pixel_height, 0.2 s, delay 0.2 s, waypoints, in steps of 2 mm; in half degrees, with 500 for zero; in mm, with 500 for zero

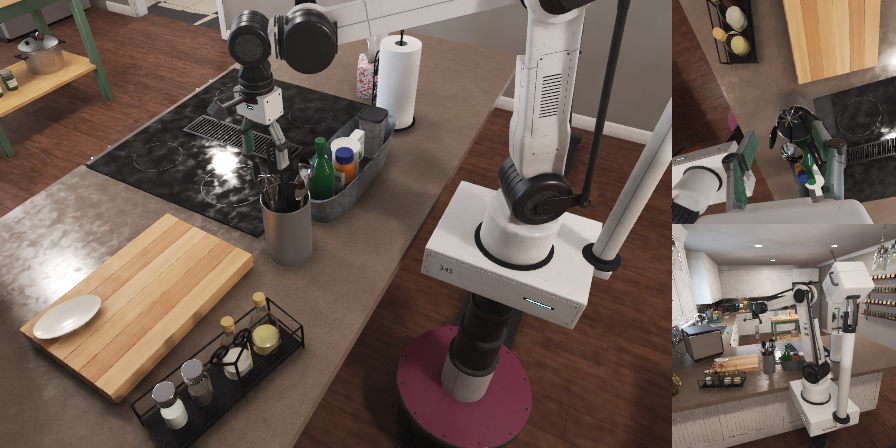R -146 604 838, 0 100 1, -82 0 58, 79. Camera 1882, 0 69 72, 100 0 0

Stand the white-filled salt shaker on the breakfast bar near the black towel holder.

R227206627499510501488
